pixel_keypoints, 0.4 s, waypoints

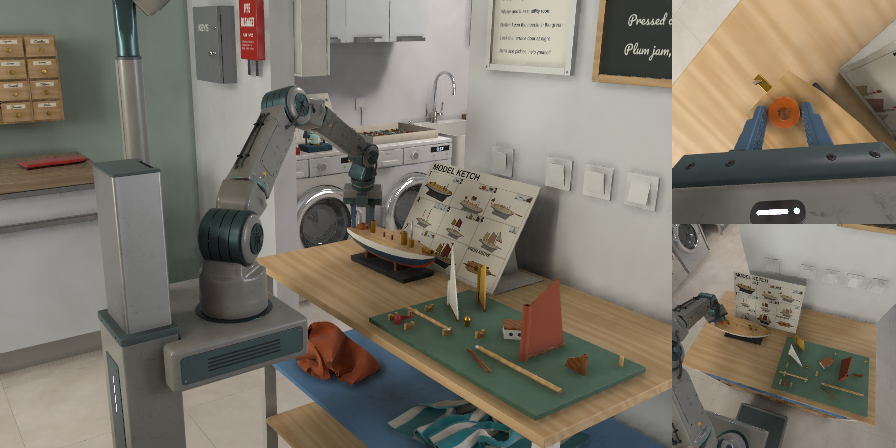R 79 -1 2037, 1 88 48, 100 4 -9, 40. Camera 671, 0 -96 -28

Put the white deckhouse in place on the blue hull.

R526439499513493499537494498
